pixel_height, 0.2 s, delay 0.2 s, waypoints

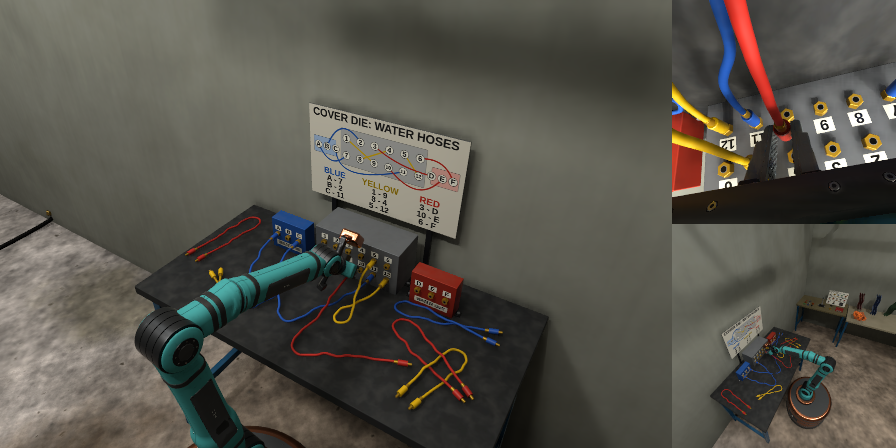R 50 1118 1341, 40 69 61, -83 0 55, 16. Base. Camera 1220, 0 57 82, 100 0 0

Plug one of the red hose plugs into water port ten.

R351275071499500500484 B500501500
